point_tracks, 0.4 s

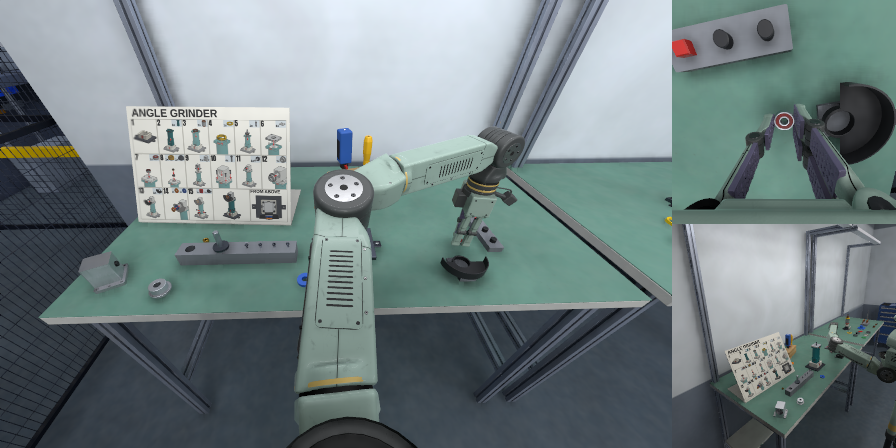R 335 31 661, 1 78 63, -15 63 -77, 24. Base. Head 9 39. Camera 482, 0 -78 -63
0: (474.8, 197.2, 0.586)
1: (457.2, 229.4, 0.678)
2: (461.1, 240.1, 0.645)
base: (0.000, 0.000, 0.000)
head: (0.149, 0.679)

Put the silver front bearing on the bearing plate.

0: (459.0, 175.0, 0.557)
1: (444.4, 215.1, 0.638)
2: (446.3, 219.7, 0.622)
